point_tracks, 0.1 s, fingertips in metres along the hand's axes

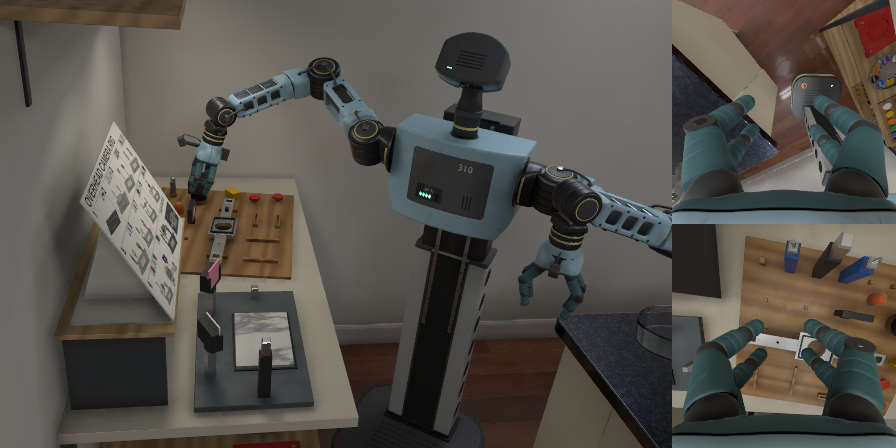R -384 -109 1792, -35 86 37, -23 -46 86, 40, tips 19 -28 131, 19 28 131, -19 28 131, -19 -28 131. L 416 154 1261, -9 88 46, -89 -28 37, 60, tips 19 38 131, 19 -38 131, -19 -37 131, -19 38 131. Base. Camera 978, 9 -88 -46
0: (209.9, 145.2, 1.748)
1: (198.5, 188.5, 1.766)
2: (197.6, 179.7, 1.818)
3 thumb: (0.019, -0.028, 0.131)
4 index: (0.019, 0.028, 0.131)
5 middle: (-0.019, 0.028, 0.131)
6 ring: (-0.019, -0.028, 0.131)
10: (561.4, 248.4, 1.206)
11: (525.7, 294.3, 1.276)
12: (566.6, 307.7, 1.246)
13 thumb: (0.019, 0.038, 0.131)
14 index: (0.019, -0.038, 0.131)
15 middle: (-0.019, -0.037, 0.131)
16 ring: (-0.019, 0.038, 0.131)
base: (0.000, 0.000, 0.000)

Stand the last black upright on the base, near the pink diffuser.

0: (196.7, 143.8, 1.779)
1: (184.6, 185.8, 1.800)
2: (185.9, 177.2, 1.853)
4 index: (0.019, 0.029, 0.131)
10: (561.4, 248.4, 1.205)
11: (525.6, 294.4, 1.275)
12: (566.6, 307.7, 1.246)
13 thumb: (0.019, 0.039, 0.131)
14 index: (0.019, -0.037, 0.131)
15 middle: (-0.019, -0.038, 0.131)
